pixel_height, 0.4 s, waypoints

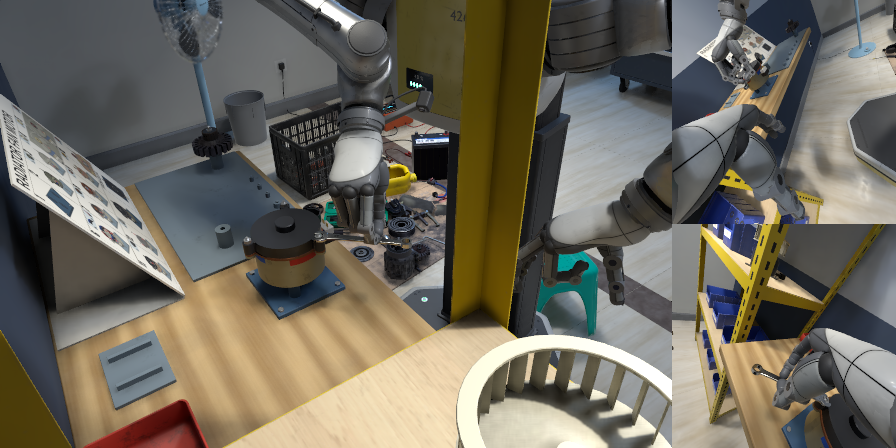R 17 445 609, 10 98 -20, -33 -16 -93, 0, tips 18 43 123, 20 60 124, 7 49 68, -11 47 61. L 266 501 549, 0 100 1, 95 0 -31, 104, tips 9 10 133, 26 -112 134, 7 -112 135, -11 -43 71. Base. Camera 553, -5 56 82, 100 8 0

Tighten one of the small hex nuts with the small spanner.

R373239107500506501500t501509496i501491495m500500500r500499501 L566285052500500500499t500500501i500500500m500499500r500500500 B500500500
